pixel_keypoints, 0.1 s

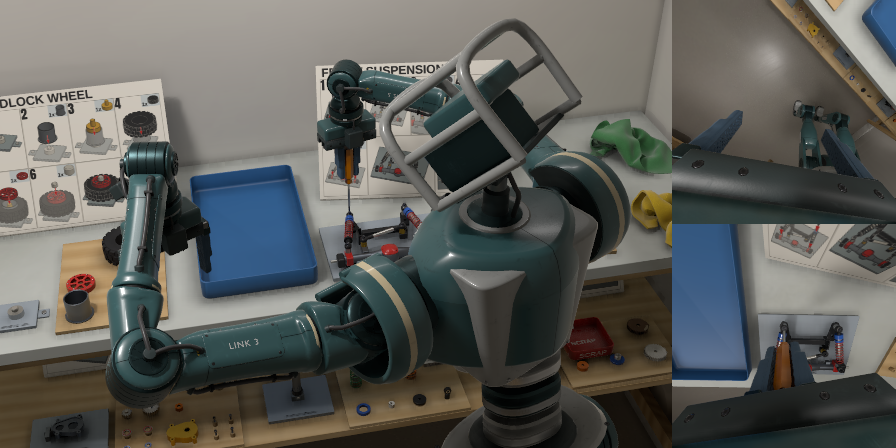R 25 -111 1967, 3 81 58, 91 -27 32, 20. L -252 85 1458, 4 81 58, 79 -38 49, 110. Base. Camera 1213, -3 -81 -58

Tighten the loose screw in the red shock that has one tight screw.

R509343500506424498515413502 L325485500 B500500500
